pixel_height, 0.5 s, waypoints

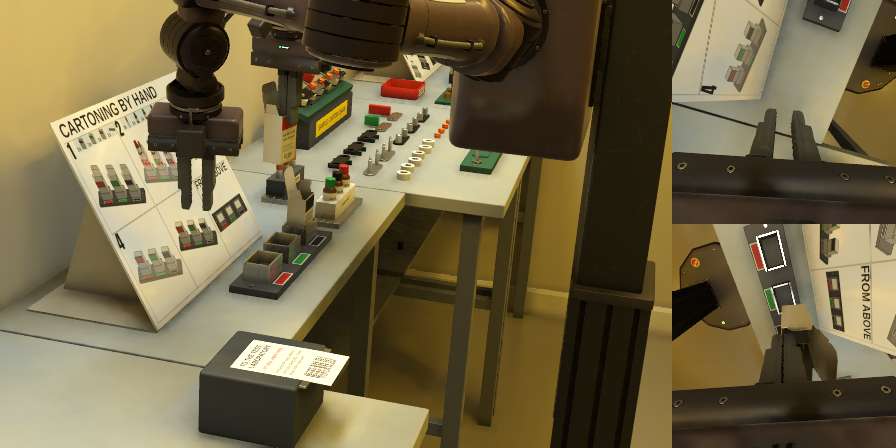R -49 378 1607, 0 100 1, -90 0 43, 0. L -152 427 1333, 1 98 17, 100 0 -5, 15. Base. Camera 612, 2 32 95, 100 -6 0

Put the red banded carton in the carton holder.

R280180156500482500499 L196198185500500500500 B500500500
